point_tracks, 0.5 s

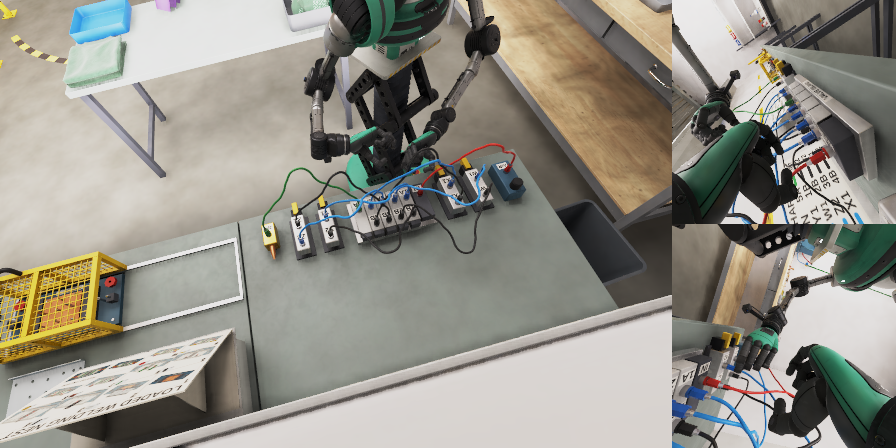R 169 -207 966, 85 53 1, 52 -83 19, 22, tips 17 21 107, 17 72 108, 6 44 74, -10 40 66, -21 39 59. L 271 -161 1030, 8 94 -32, 99 -10 -4, 11, tips 18 -28 106, 17 -66 108, 7 -43 74, -10 -41 66, -21 -39 59. Base. Camera 992, -9 -45 -89
0: (357.3, 132.9, 0.966)
1: (387.6, 159.8, 0.962)
2: (394.4, 148.8, 0.970)
3: (0.017, 0.021, 0.107)
4: (0.017, 0.072, 0.108)
5: (0.006, 0.044, 0.074)
6: (-0.010, 0.040, 0.066)
7: (-0.021, 0.039, 0.059)
10: (413.5, 140.5, 1.069)
11: (424.4, 172.2, 1.029)
12: (414.5, 173.2, 1.030)
13: (0.018, -0.028, 0.106)
14: (0.017, -0.066, 0.108)
15: (0.007, -0.043, 0.074)
16: (-0.010, -0.041, 0.066)
17: (-0.021, -0.039, 0.059)
base: (0.000, 0.000, 0.000)

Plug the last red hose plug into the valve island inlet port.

0: (357.5, 133.0, 0.966)
1: (387.7, 159.9, 0.962)
2: (394.6, 148.8, 0.970)
4: (0.017, 0.073, 0.108)
10: (424.7, 142.8, 1.067)
11: (426.2, 178.0, 1.048)
12: (416.0, 177.2, 1.054)
13: (0.018, -0.027, 0.106)
14: (0.017, -0.067, 0.108)
